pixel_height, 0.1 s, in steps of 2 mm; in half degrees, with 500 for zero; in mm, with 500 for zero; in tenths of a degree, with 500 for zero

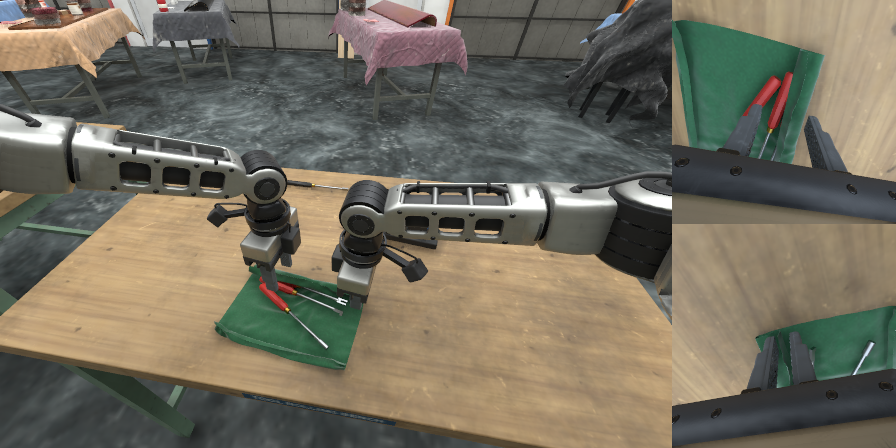R 40 451 291, 0 100 0, -30 0 -95, 15. L -107 432 333, -1 100 -3, 30 3 95, 50. Base. Camera 1325, 0 68 73, 100 0 0

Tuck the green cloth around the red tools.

R357297436501501500498 L282272446501501499502 B500500500
